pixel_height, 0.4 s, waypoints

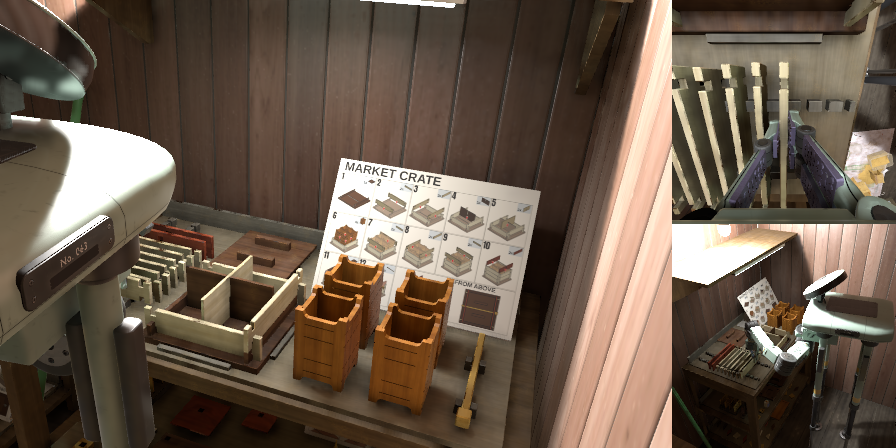R -400 593 1007, 0 100 1, -34 1 -94, 8. Base. Camera 663, 2 41 91, 100 -6 0

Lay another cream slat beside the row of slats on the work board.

R118279060500500500492 B500500500
